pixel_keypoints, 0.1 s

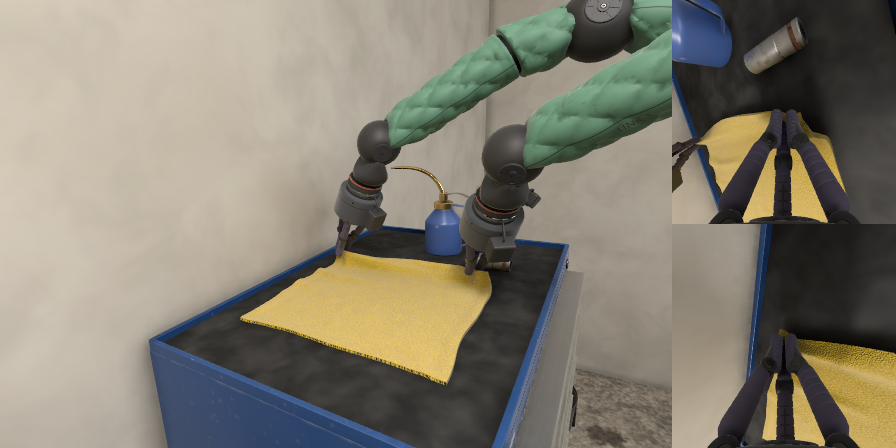R 11 50 836, -26 77 58, 96 13 25, 5. L 237 73 696, 5 65 76, 88 33 -34, 6. Camera 289, -6 -97 -24

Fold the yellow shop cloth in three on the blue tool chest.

R514450464494522468502524467 L651476458640554464628546462
